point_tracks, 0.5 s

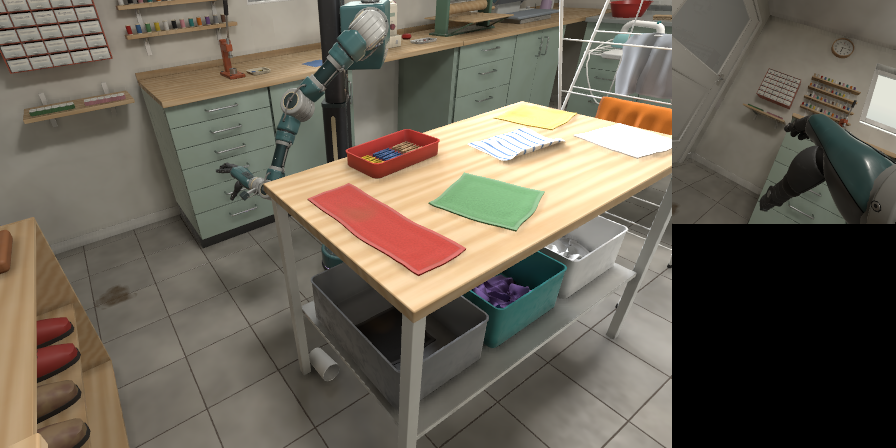R -426 -155 1568, -72 28 63, -41 -91 -7, 96, tips 15 -12 123, 21 106 124, 4 106 125, -13 107 122, -28 104 102. Camera 1379, -6 -84 -54
0: (242.9, 171.9, 1.492)
1: (231.5, 196.8, 1.572)
2: (218.6, 169.4, 1.565)
3: (0.015, -0.012, 0.123)
4: (0.021, 0.106, 0.124)
5: (0.004, 0.106, 0.125)
6: (-0.013, 0.107, 0.122)
7: (-0.028, 0.104, 0.102)

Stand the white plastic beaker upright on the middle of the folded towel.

0: (245.0, 182.5, 1.516)
1: (233.7, 206.5, 1.595)
2: (220.9, 179.6, 1.588)
3: (0.015, -0.013, 0.123)
4: (0.021, 0.105, 0.124)
6: (-0.013, 0.106, 0.122)
7: (-0.028, 0.105, 0.103)
